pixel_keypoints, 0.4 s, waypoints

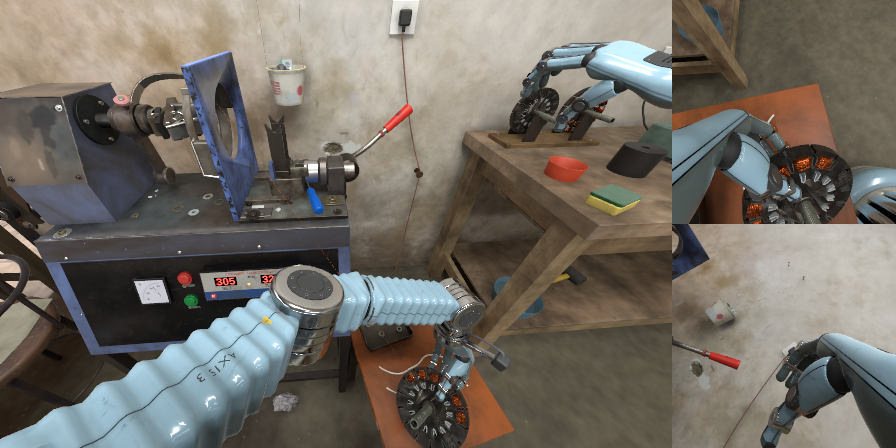R 390 -217 435, -4 23 97, -50 -85 18, 70, tips 16 46 128, 25 132 128, 7 133 127, -11 133 122, -27 136 106. L 237 368 520, -49 87 -3, -62 -37 -69, 21, tips 18 -70 128, 25 -108 128, 6 -106 127, -11 -104 122, -28 -103 106. Camera 1226, 0 -76 -65

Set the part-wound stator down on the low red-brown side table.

R790227497725348499695296497t500500500i500500500m500500500r500500500l500500500 L632674495600750462613742526t500520501i499472499m500474501r500472500l501471500
